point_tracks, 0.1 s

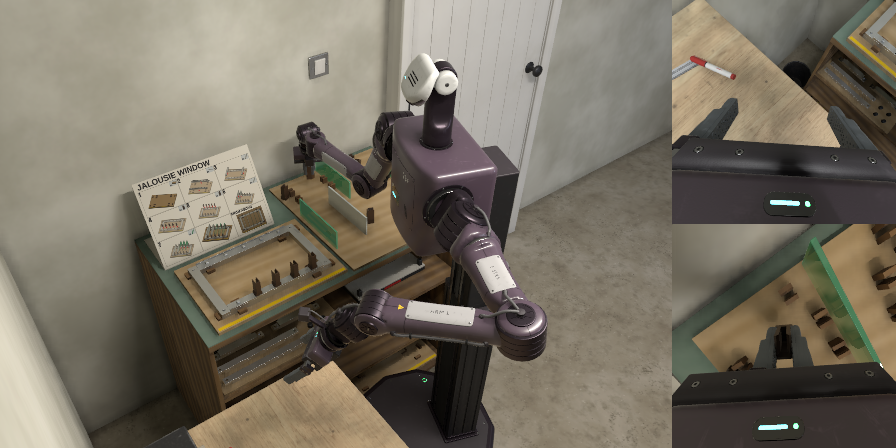R -103 -203 2399, -1 59 81, 99 -9 8, 15. L -89 313 1459, -60 50 62, 27 -61 74, 110. Base. Camera 1425, -2 -78 -63
0: (307.3, 148.6, 2.302)
1: (303.4, 170.5, 2.398)
2: (312.6, 169.7, 2.400)
10: (327.7, 337.6, 1.384)
11: (305.5, 336.5, 1.507)
12: (287.9, 379.6, 1.410)
base: (0.000, 0.000, 0.000)

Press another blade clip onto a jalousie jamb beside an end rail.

0: (307.2, 146.5, 2.296)
1: (305.3, 168.3, 2.393)
2: (310.6, 167.9, 2.394)
10: (327.7, 337.7, 1.384)
11: (305.4, 336.5, 1.507)
12: (287.9, 379.7, 1.410)
